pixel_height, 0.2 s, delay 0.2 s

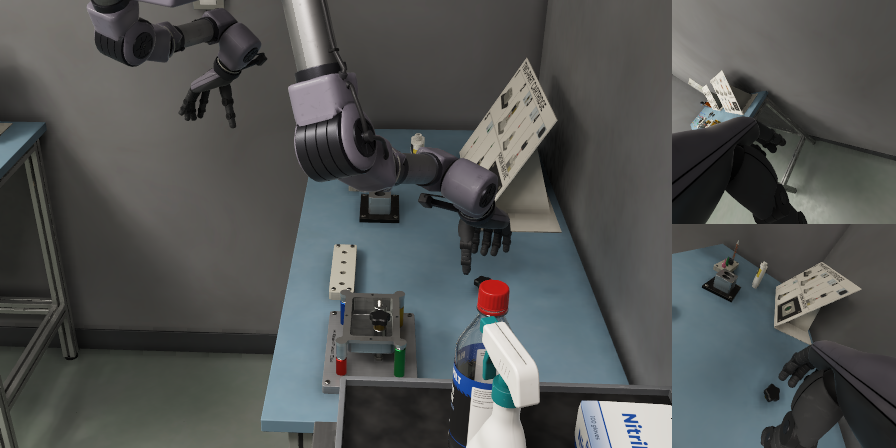R 251 796 1334, 0 100 0, 43 0 90, 61, tips 15 9 124, 24 85 126, 5 84 125, -14 84 122, -36 85 110. L -298 742 1899, -3 100 -9, 81 -3 -59, 96, tips 15 12 123, 26 -105 124, 5 -106 125, -16 -106 122, -40 -102 103. Base. Camera 898, 0 48 88, 100 0 0

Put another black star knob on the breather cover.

R483252097500465500500t500501500i500500500m500500500r500500500l500500500 L213118156
